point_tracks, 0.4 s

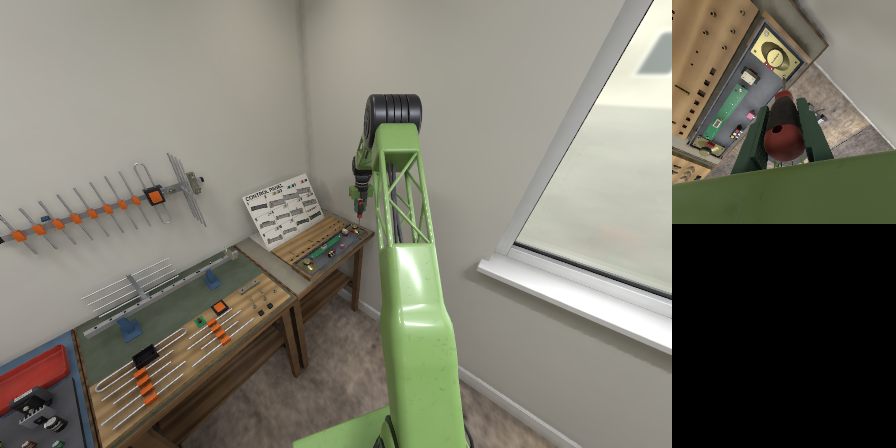R 123 -66 1156, 1 82 57, 96 -15 21, 32. Base. Camera 760, 0 -83 -56
0: (360.3, 189.1, 1.088)
1: (354.1, 210.9, 1.151)
2: (363.6, 209.5, 1.162)
base: (0.000, 0.000, 0.000)

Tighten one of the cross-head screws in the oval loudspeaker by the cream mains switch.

0: (360.8, 189.1, 1.088)
1: (358.2, 211.0, 1.150)
2: (360.3, 209.4, 1.163)
